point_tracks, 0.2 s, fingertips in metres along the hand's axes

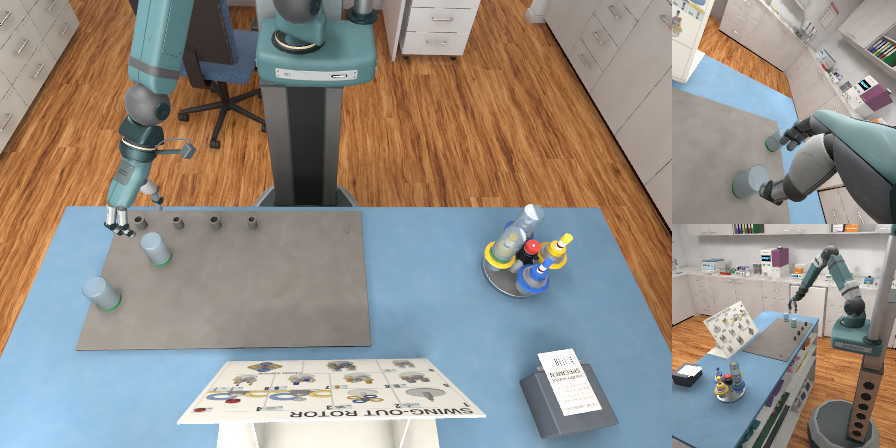R -396 -11 821, -6 59 81, -53 67 -52, 62, tips 15 8 124, 21 85 126, 4 85 125. Base. Camera 862, 4 -56 -83
0: (120.4, 178.0, 0.724)
1: (157.5, 204.6, 0.843)
2: (126.6, 231.0, 0.800)
3 thumb: (0.015, 0.008, 0.124)
4 index: (0.021, 0.085, 0.126)
5 middle: (0.004, 0.085, 0.125)
base: (0.000, 0.000, 0.000)

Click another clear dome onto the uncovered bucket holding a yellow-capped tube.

0: (122.5, 193.1, 0.761)
1: (157.9, 216.7, 0.879)
2: (128.1, 242.2, 0.837)
5 middle: (0.004, 0.086, 0.125)
